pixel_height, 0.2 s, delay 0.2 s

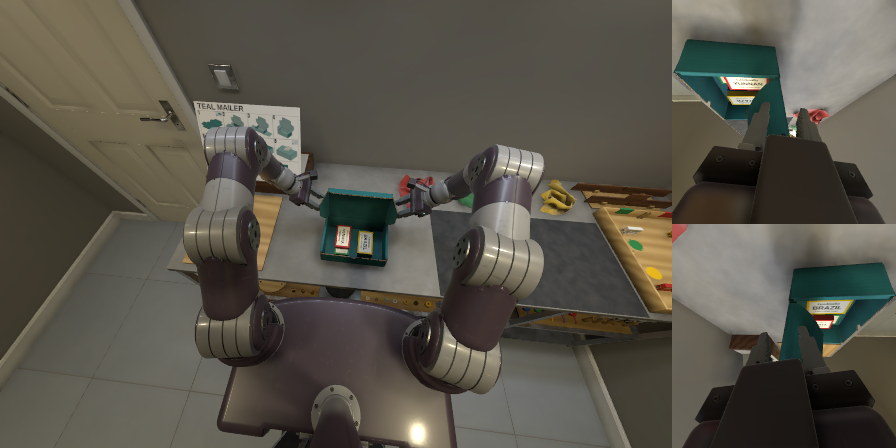R 228 694 496, -55 80 22, -11 19 -98, 41. L -64 694 530, 59 81 9, 11 -19 98, 40. Base. Head 6 58. Camera 859, 0 85 53, 100 0 0

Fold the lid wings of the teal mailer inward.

R383209158500500500489 L331203157500500500490 B500500500
